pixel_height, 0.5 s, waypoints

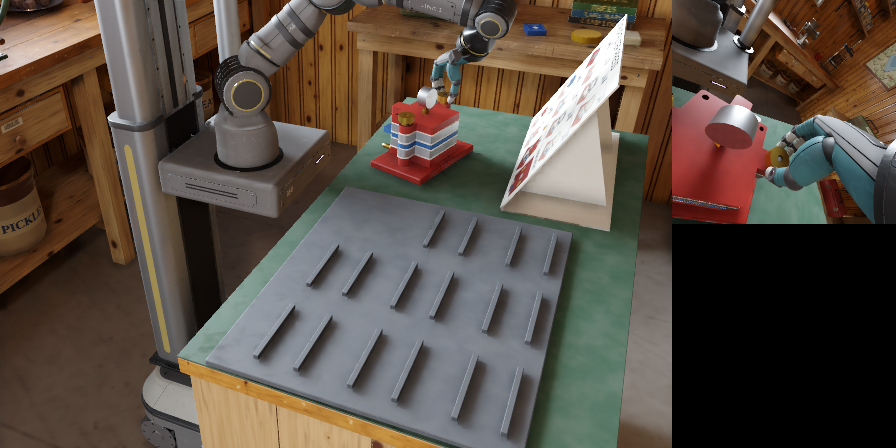R 224 534 1296, 0 100 0, -48 0 88, 24, tips 13 22 104, 18 59 105, 3 58 105. Base. Camera 657, 0 55 84, 100 1 0

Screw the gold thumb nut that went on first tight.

R445094123500522500485t503525490i499480494m501491497 B500500500
